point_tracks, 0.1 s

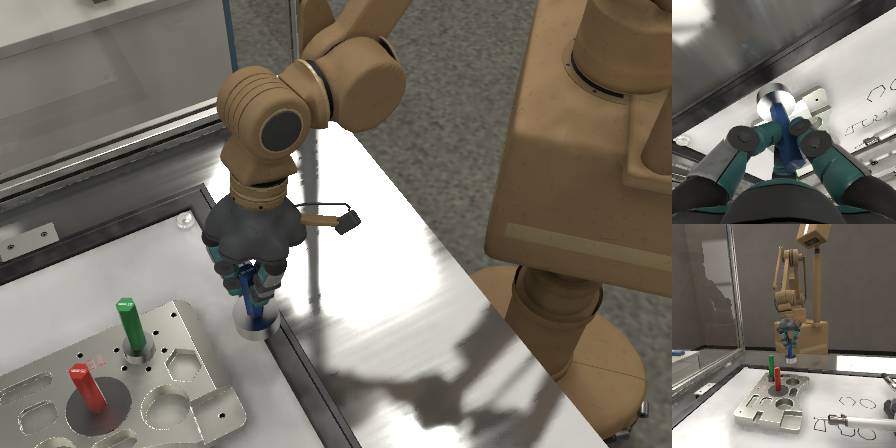R -95 64 844, -12 78 61, -46 50 -73, 12, tips 0 -13 118, 15 9 123, -15 9 123. Camera 850, 0 -63 -78
0: (257.1, 193.8, 0.771)
1: (259.1, 271.1, 0.856)
2: (244.0, 286.6, 0.833)
3: (0.000, -0.013, 0.118)
4: (0.015, 0.009, 0.123)
5: (-0.015, 0.009, 0.123)

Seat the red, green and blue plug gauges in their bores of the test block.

0: (225.9, 216.2, 0.738)
1: (221.6, 297.7, 0.817)
2: (207.9, 306.0, 0.803)
3: (0.000, 0.005, 0.102)
4: (-0.016, -0.009, 0.091)
5: (0.015, -0.009, 0.092)
